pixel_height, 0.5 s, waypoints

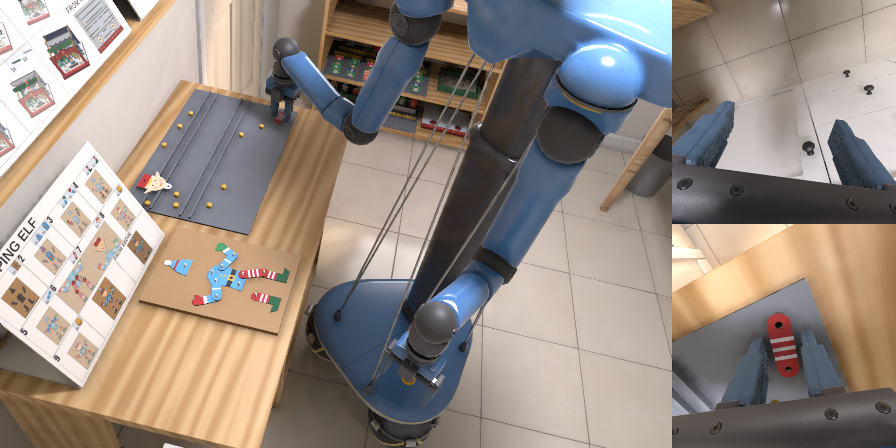R -24 1100 1442, 0 100 0, 90 0 -43, 35. L 291 1068 549, -2 100 -2, 77 0 -63, 94. Base. Camera 1120, 10 74 67, 99 -13 0

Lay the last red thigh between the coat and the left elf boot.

R280114018500500500475 L405381053 B500500500
